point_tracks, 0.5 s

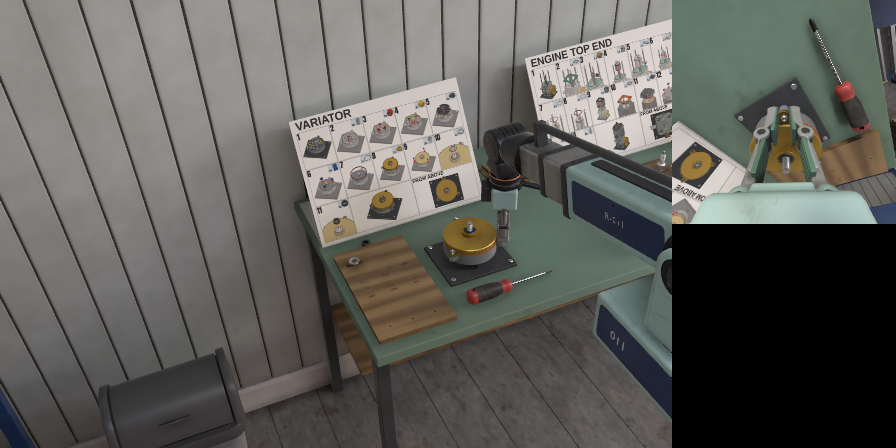R 360 17 1628, 11 78 62, -19 62 -76, 14. Base. Camera 1120, -11 -78 -62
0: (503.7, 185.8, 1.554)
1: (502.2, 226.0, 1.640)
2: (501.8, 235.9, 1.615)
base: (0.000, 0.000, 0.000)

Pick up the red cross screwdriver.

0: (482.0, 186.0, 1.504)
1: (490.8, 216.1, 1.607)
2: (494.7, 239.4, 1.556)
